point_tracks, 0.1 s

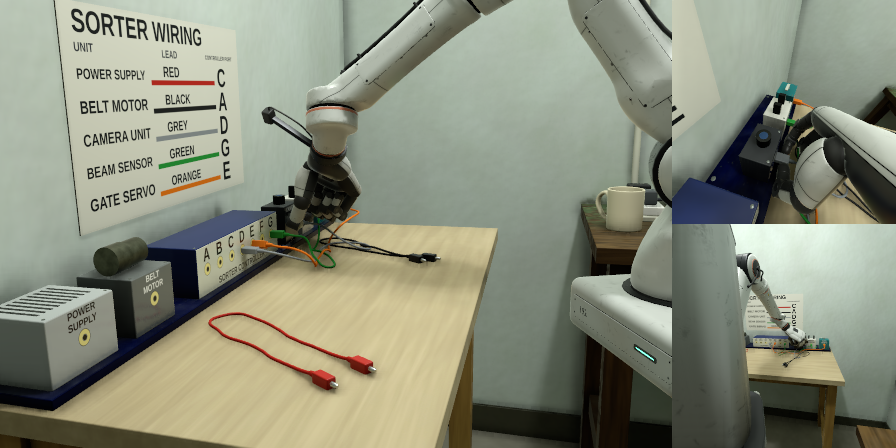R -73 11 1266, -37 88 29, 35 -16 92, 5, tips 23 49 153, 28 86 156, 9 64 89, -15 61 79, -32 59 72. Base. Camera 303, -3 -98 -20
0: (320.3, 173.4, 1.232)
1: (295.9, 229.4, 1.255)
2: (300.9, 227.3, 1.278)
3: (0.023, 0.049, 0.153)
4: (0.028, 0.086, 0.156)
5: (0.009, 0.064, 0.089)
6: (-0.015, 0.061, 0.079)
7: (-0.032, 0.059, 0.072)
base: (0.000, 0.000, 0.000)

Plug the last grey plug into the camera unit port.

0: (322.1, 165.5, 1.228)
1: (297.7, 222.2, 1.249)
2: (303.4, 220.0, 1.275)
3: (0.023, 0.046, 0.154)
4: (0.028, 0.088, 0.157)
6: (-0.015, 0.062, 0.078)
7: (-0.031, 0.059, 0.073)
